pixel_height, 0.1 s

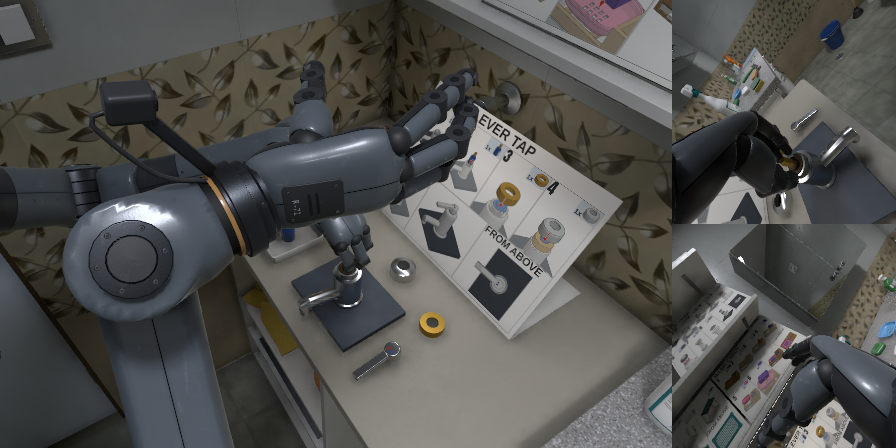R 37 200 344, 33 -7 94, 94 -2 -33, 96, tips 17 -13 122, 29 106 123, 6 107 125, -18 107 121. L 14 654 559, 18 98 11, -55 1 83, 22, tips 17 -25 124, 25 -65 125, 6 -63 125, -13 -40 67. Camera 780, 0 72 70, 100 0 0

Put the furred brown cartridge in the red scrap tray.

R384085579500500500500 L345256126500500500490t500495500i499506500m500506500r500500500
